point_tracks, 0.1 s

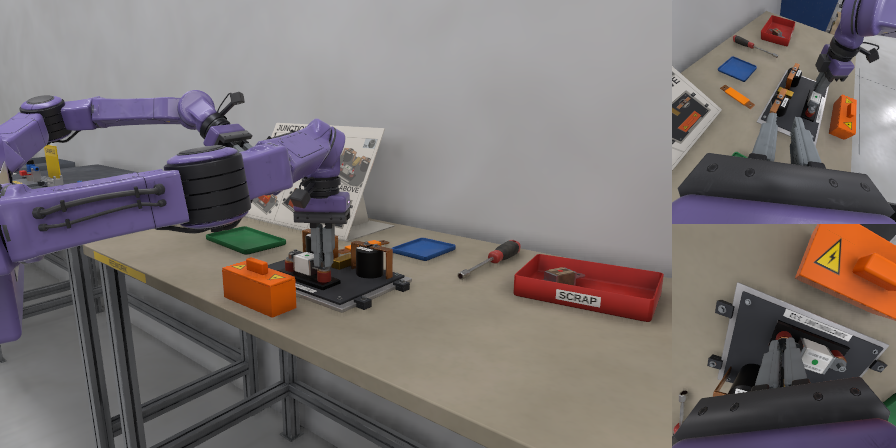R -23 64 1016, 2 97 25, -98 -3 20, 9. L -169 -125 1196, 73 64 -25, -49 23 -84, 22. Base. Camera 381, -2 -97 -25
0: (320.7, 193.9, 0.987)
1: (330.3, 257.9, 1.013)
2: (315.0, 257.2, 1.019)
10: (220.1, 132.6, 1.226)
11: (251.2, 167.1, 1.178)
12: (263.0, 164.4, 1.214)
base: (0.000, 0.000, 0.000)

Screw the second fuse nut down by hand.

0: (320.9, 194.0, 0.987)
1: (326.3, 258.8, 1.009)
2: (319.2, 256.5, 1.024)
10: (220.2, 132.6, 1.226)
11: (251.3, 167.2, 1.178)
12: (263.1, 164.5, 1.214)
